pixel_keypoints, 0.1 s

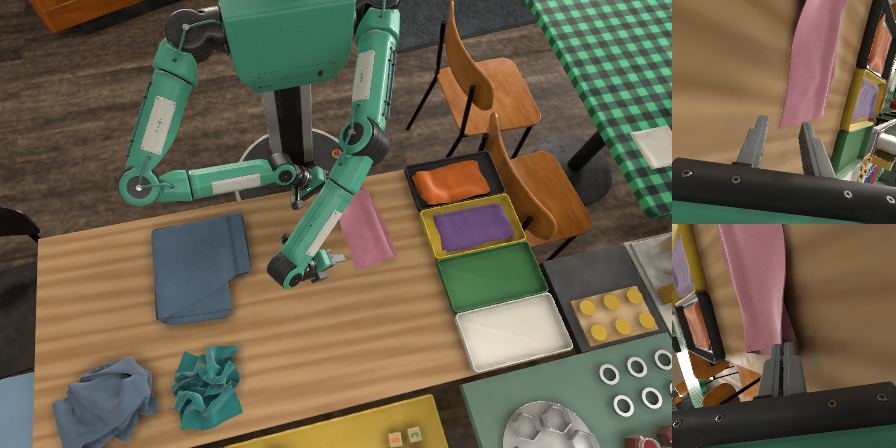R -9 -88 1420, 70 33 64, -71 44 55, 2. L -2 107 1305, 60 -5 80, 71 -43 -55, 34. Base. Camera 1293, 3 -41 -91

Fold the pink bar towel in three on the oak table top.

R468433498500452497493459501 B500500500
